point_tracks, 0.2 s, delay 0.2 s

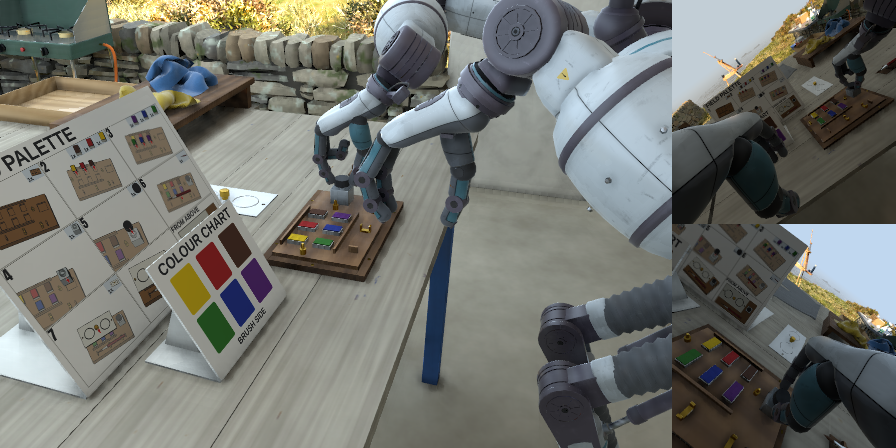R 11 -93 1154, 1 88 48, -98 -9 19, 12, tips 22 35 154, 25 79 154, 9 56 87. L 104 -21 768, 1 88 48, 93 17 -34, 59, tips 21 -18 153, 30 -98 155, 6 -98 155. Base. Camera 540, -1 -88 -48
0: (340.4, 113.5, 1.096)
1: (349.0, 174.9, 1.151)
2: (332.4, 173.6, 1.157)
3: (0.022, 0.035, 0.154)
4: (0.025, 0.079, 0.154)
5: (0.009, 0.056, 0.087)
10: (422.2, 115.2, 0.711)
11: (447.8, 211.6, 0.755)
12: (387.0, 201.5, 0.782)
13: (0.021, -0.018, 0.153)
14: (0.030, -0.098, 0.155)
15: (0.006, -0.098, 0.155)
base: (0.000, 0.000, 0.000)

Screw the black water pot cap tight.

0: (340.6, 113.4, 1.096)
1: (350.8, 175.0, 1.150)
2: (330.9, 173.4, 1.157)
3: (0.018, 0.031, 0.153)
4: (0.028, 0.084, 0.154)
10: (422.3, 115.2, 0.711)
11: (448.0, 211.6, 0.755)
12: (387.0, 201.5, 0.782)
13: (0.022, -0.018, 0.153)
